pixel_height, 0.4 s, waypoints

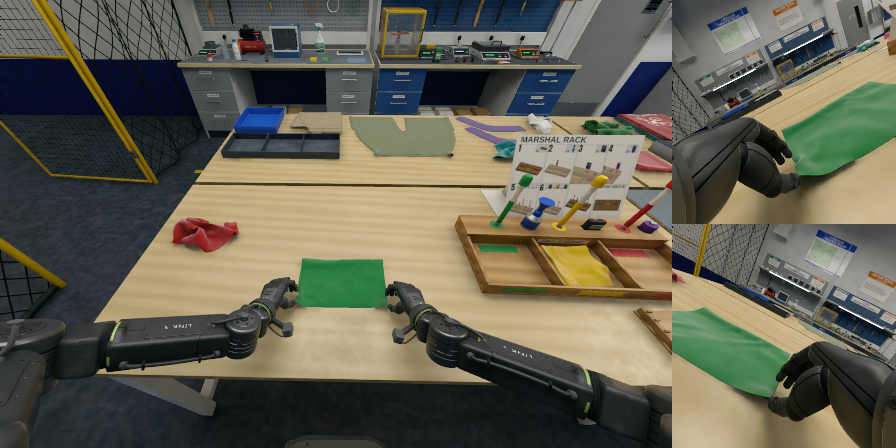R 145 611 321, -31 89 33, 1 -34 94, 20, tips 12 23 105, 18 56 105, 3 56 105, -10 56 102, -23 57 92. L -117 611 334, 31 89 32, -1 34 -94, 20, tips 13 -23 105, 18 -56 106, 3 -56 105, -11 -56 102, -23 -58 92. Base. Head 0 45. Camera 635, 0 71 71, 100 0 0

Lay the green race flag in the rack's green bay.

R402296044495501498509t500495500i500505500m500505500r500505500l500505500 L281288063492516504510t500505500i500495500m500495500r500495500l500495500 B500500500
